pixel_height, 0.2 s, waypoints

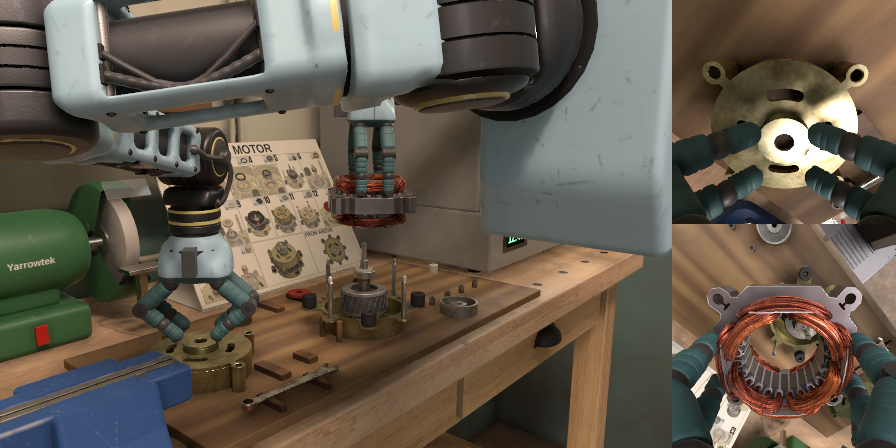R 49 94 871, 0 100 1, 6 1 -100, 96, tips 20 -55 131, 19 57 132, -19 57 132, -19 -56 132. L -163 266 677, 0 100 0, 100 0 5, 29, tips 18 23 109, 19 -22 109, -19 -23 109, -19 23 109. Base. Camera 318, 0 18 98, 100 0 0

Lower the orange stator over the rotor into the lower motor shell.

R364190212499502500485t499527501i500459500m500459499r500540499 L199341053t500500500i500500500m500499500r500500500 B500500500
